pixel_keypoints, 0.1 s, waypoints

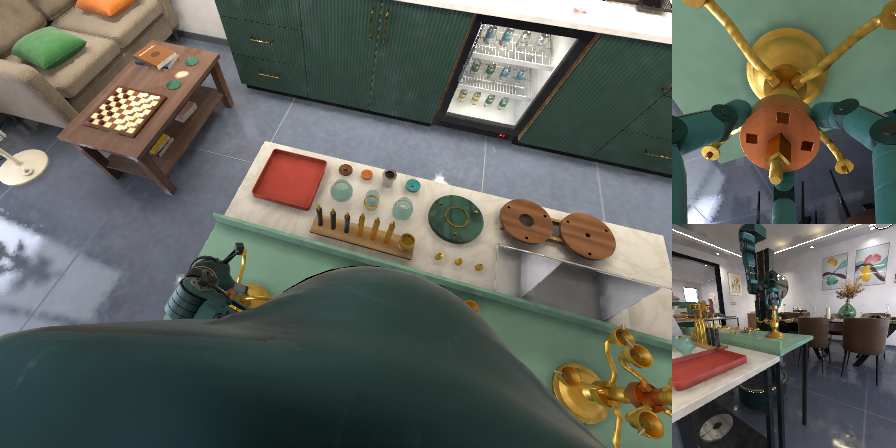R -281 169 749, -1 41 91, 35 85 -38, 53, tips 0 -36 152, 28 16 152, -31 18 152. Base. Camera 1719, 0 -46 -89

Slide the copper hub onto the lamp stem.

R374581509389582504394614512t501516495i482486492m521490492 B500500500
